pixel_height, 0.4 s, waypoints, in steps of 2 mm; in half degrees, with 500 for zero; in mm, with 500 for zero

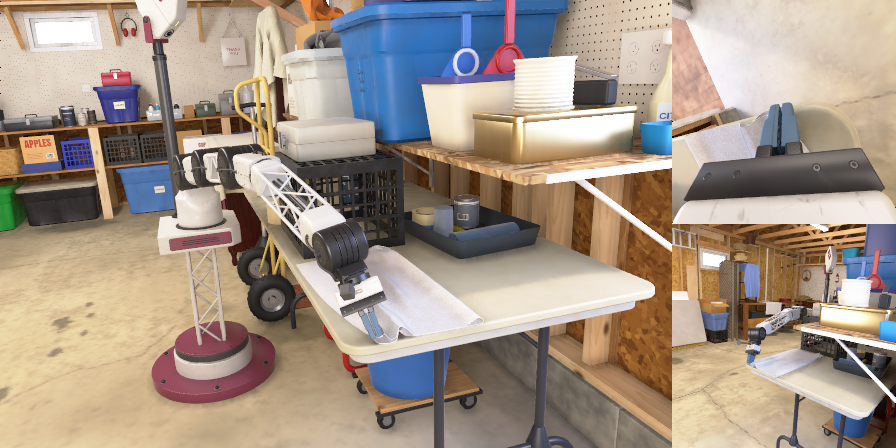R 49 503 976, 32 87 -38, -95 31 -10, 2. Camera 1270, -2 27 96, 100 6 0

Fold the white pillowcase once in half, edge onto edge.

R373324391500500498499
